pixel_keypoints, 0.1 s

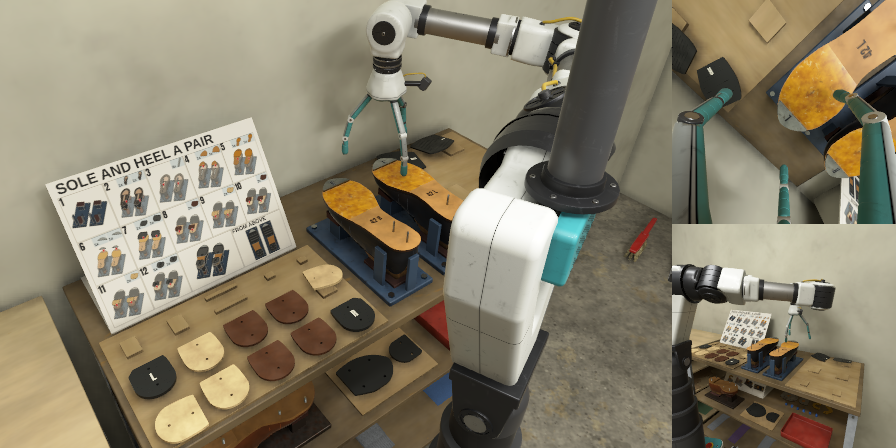R 111 -170 1286, 3 76 65, -57 55 -61, 168, tips 0 -93 200, 77 45 201, -77 44 201. Base. Camera 823, 0 -78 -62

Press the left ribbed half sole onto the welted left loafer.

R548320500568362502524420498t500497499i506503498m494504498 B500500500
